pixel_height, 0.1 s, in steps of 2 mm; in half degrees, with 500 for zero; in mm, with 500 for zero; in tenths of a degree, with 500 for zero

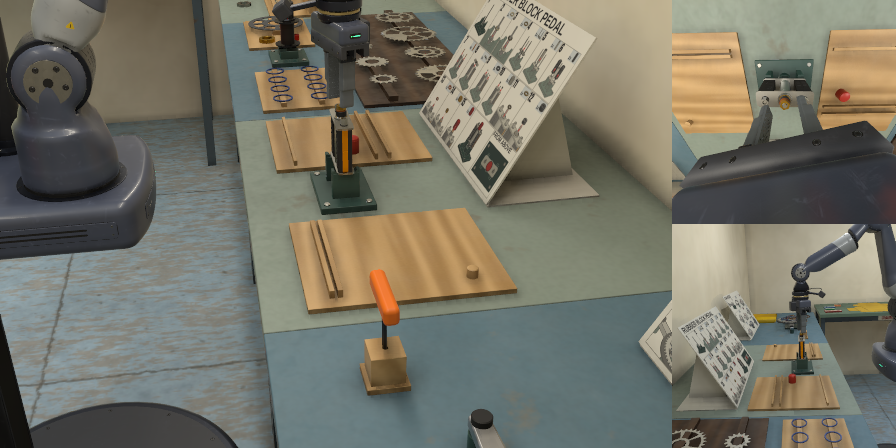R -1 433 1234, 0 100 0, -42 0 91, 38. Base. Camera 1456, -1 47 88, 100 2 0

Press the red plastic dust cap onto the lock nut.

R339083520500497500500 B500500500
